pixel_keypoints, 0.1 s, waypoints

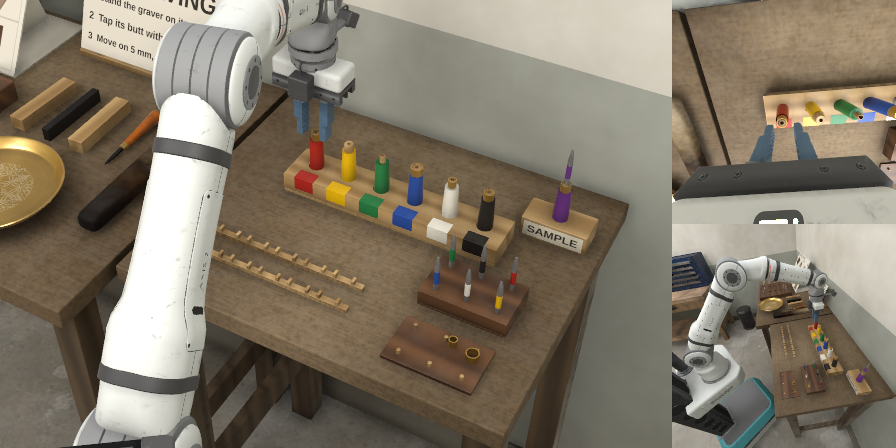R -32 -142 1521, 0 74 68, 87 33 -36, 27. Base. Camera 1039, -1 -74 -68

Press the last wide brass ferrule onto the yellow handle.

R476248471464345473492360472 B499500500
